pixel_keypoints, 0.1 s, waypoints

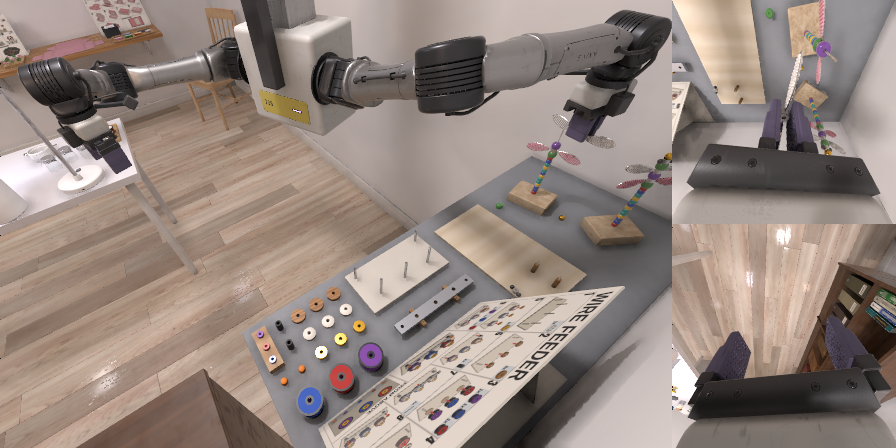R -519 -151 715, 10 68 72, 79 39 -48, 94. L 508 -191 645, 10 68 72, 92 -34 19, 11. Base. Camera 1450, -10 -68 -72

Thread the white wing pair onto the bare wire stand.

R238327500265390500286412500 L769258523743344521735350519 B500500500
